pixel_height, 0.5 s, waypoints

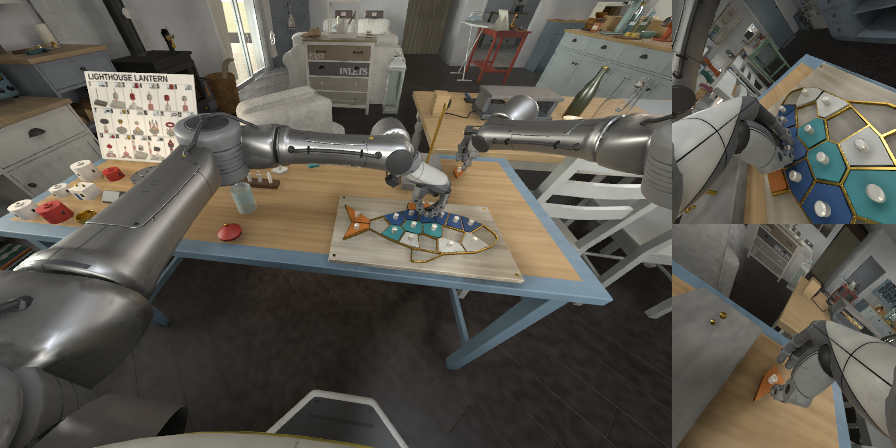R 442 408 700, 1 100 7, 17 -7 98, 34, tips 14 26 134, 26 76 135, 6 76 135, -11 44 71. L 245 411 451, 13 99 6, -98 12 13, 1, tips 17 -41 134, 26 -61 136, 7 -55 134, -11 -47 60. Base. Head 7 45. Camera 441, 0 72 70, 100 0 0

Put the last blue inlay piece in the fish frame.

R462161033500500500501t500500500i500500500m500499500r500500500 L426211025491500509499t499488496i497510496m500503498r500501500 B500500500
